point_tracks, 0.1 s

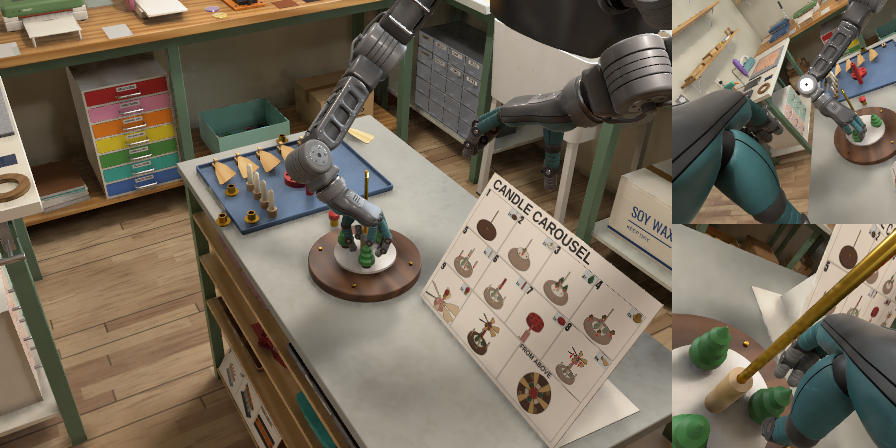R 63 48 1424, 7 87 49, 95 9 -29, 41, tips 15 19 124, 24 75 125, 6 75 125, -10 41 59. L 253 -87 969, -13 74 66, 77 49 -40, 96, tips 15 12 123, 21 -106 124, 4 -106 125, -13 -107 122. Base. Camera 956, -1 -81 -58
0: (362.3, 195.2, 1.365)
1: (351.1, 244.7, 1.433)
2: (379.1, 247.7, 1.415)
3: (0.015, 0.019, 0.124)
4: (0.024, 0.075, 0.125)
5: (0.006, 0.075, 0.125)
6: (-0.010, 0.041, 0.059)
10: (540.7, 88.5, 0.890)
11: (549.4, 181.0, 0.946)
12: (477.7, 143.6, 0.992)
13: (0.015, 0.012, 0.123)
14: (0.021, -0.106, 0.124)
15: (0.004, -0.106, 0.125)
16: (-0.013, -0.107, 0.122)
base: (0.000, 0.000, 0.000)

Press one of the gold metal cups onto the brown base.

0: (357.6, 178.6, 1.350)
1: (347.8, 228.6, 1.420)
2: (372.0, 232.9, 1.399)
3: (0.015, 0.022, 0.124)
4: (0.023, 0.071, 0.125)
5: (0.006, 0.071, 0.125)
6: (-0.010, 0.040, 0.065)
10: (540.5, 88.5, 0.890)
11: (549.1, 180.9, 0.946)
12: (477.6, 143.5, 0.992)
